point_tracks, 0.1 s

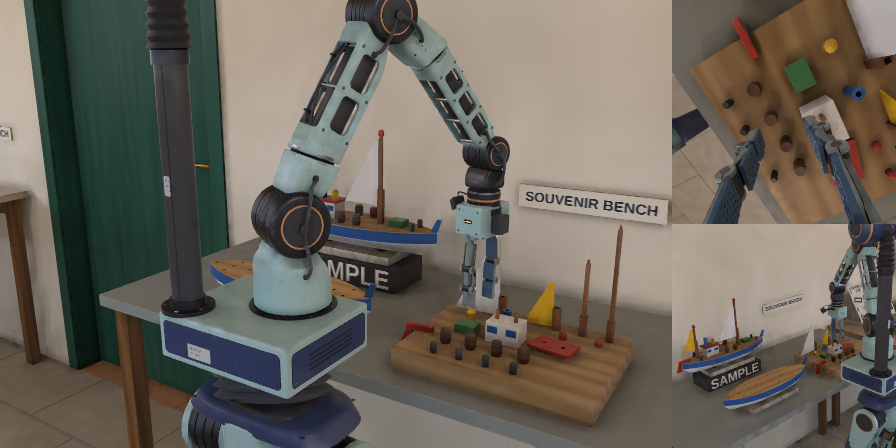R 286 134 1370, 1 97 26, 73 -18 66, 52. Base. Camera 609, -1 -96 -26
0: (480.9, 232.3, 1.339)
1: (467.0, 294.5, 1.346)
2: (488.6, 285.8, 1.393)
base: (0.000, 0.000, 0.000)

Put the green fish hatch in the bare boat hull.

0: (475.5, 238.6, 1.375)
1: (464.3, 299.8, 1.379)
2: (481.0, 289.6, 1.433)
